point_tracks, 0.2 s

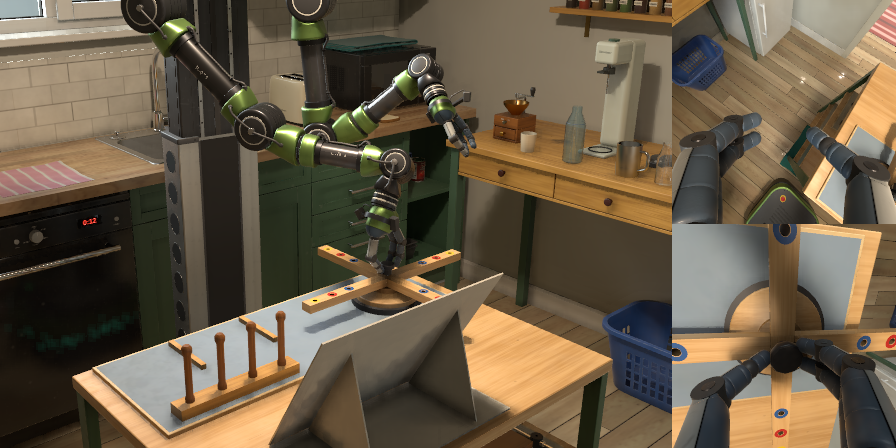R 119 95 1925, 12 89 44, 67 -40 62, 27, tips 0 -22 145, 12 22 146, -12 22 146. L 340 -198 2124, 55 83 11, -30 32 -90, 49, tips 0 34 145, 12 -33 147, -12 -32 146. Base. Camera 847, 0 -94 -34
0: (380.9, 217.8, 1.872)
1: (379.1, 267.3, 1.910)
2: (391.8, 258.8, 1.940)
3: (0.000, -0.022, 0.145)
4: (0.012, 0.022, 0.146)
5: (-0.012, 0.022, 0.146)
10: (440.9, 108.3, 2.110)
11: (463.3, 150.3, 2.093)
12: (467.4, 144.0, 2.155)
13: (0.000, 0.034, 0.145)
14: (0.012, -0.033, 0.147)
15: (-0.012, -0.032, 0.146)
base: (0.000, 0.000, 0.000)

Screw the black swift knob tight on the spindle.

0: (379.0, 215.8, 1.881)
1: (379.2, 264.0, 1.923)
2: (392.2, 261.1, 1.927)
3: (0.000, -0.008, 0.140)
4: (0.012, 0.012, 0.143)
5: (-0.012, 0.012, 0.143)
10: (441.1, 108.5, 2.110)
11: (463.5, 150.5, 2.093)
12: (467.6, 144.2, 2.155)
